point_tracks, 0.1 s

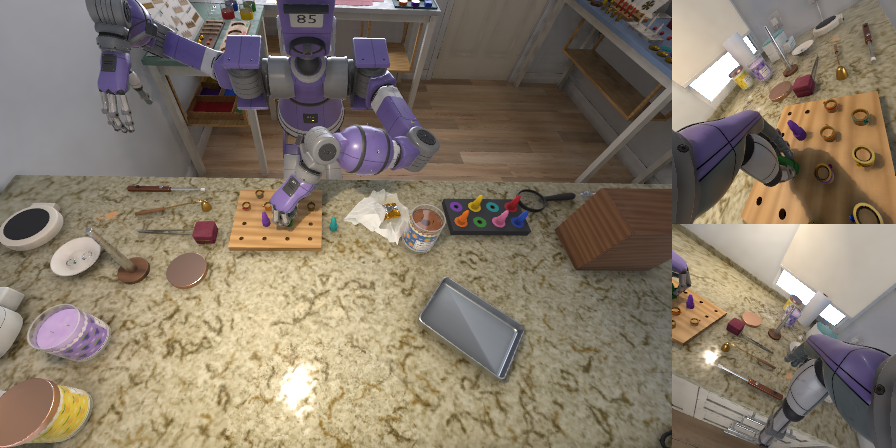R -509 -285 775, -3 58 81, -7 81 -58, 96, tips 15 -12 123, 21 106 124, 4 106 125, -13 107 122. L -127 -19 799, -4 58 81, 76 -52 40, 9, tips 15 -34 125, 24 -59 126, 6 -59 125, -10 -41 66. Base. Camera 694, 4 -58 -82
0: (110.8, 65.6, 0.677)
1: (147.1, 99.6, 0.808)
2: (126.9, 126.5, 0.741)
3: (0.015, -0.012, 0.123)
4: (0.021, 0.106, 0.124)
5: (0.004, 0.106, 0.125)
6: (-0.013, 0.107, 0.122)
10: (282.5, 185.1, 0.701)
11: (291.8, 213.1, 0.805)
12: (282.7, 218.7, 0.793)
13: (0.015, -0.034, 0.125)
14: (0.024, -0.059, 0.126)
15: (0.006, -0.059, 0.125)
16: (-0.010, -0.041, 0.066)
base: (0.000, 0.000, 0.000)

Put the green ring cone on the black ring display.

0: (110.9, 65.7, 0.677)
1: (147.2, 99.7, 0.809)
2: (127.0, 126.6, 0.741)
10: (282.2, 185.1, 0.700)
11: (290.1, 214.0, 0.801)
12: (283.9, 217.9, 0.793)
13: (0.016, -0.045, 0.122)
14: (0.023, -0.056, 0.125)
15: (0.006, -0.055, 0.124)
16: (-0.010, -0.041, 0.063)
